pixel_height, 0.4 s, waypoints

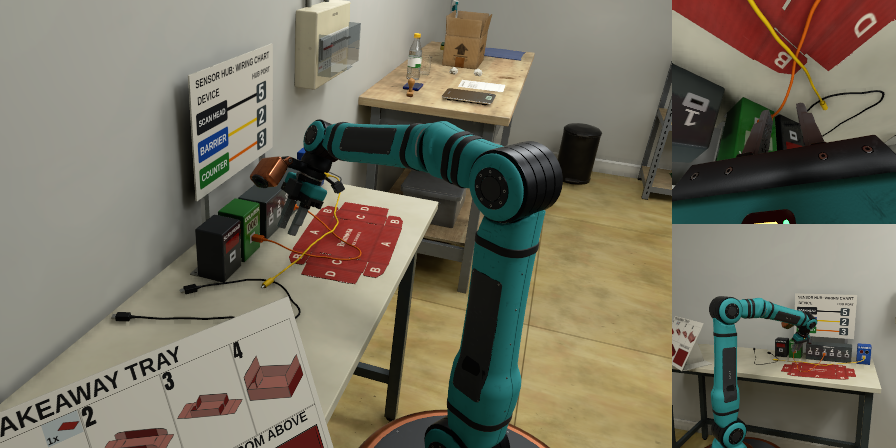R -83 681 1311, -36 89 -27, 61 1 -80, 34. Base. Camera 767, 2 45 89, 100 -5 0

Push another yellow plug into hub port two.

R273252071499470500500
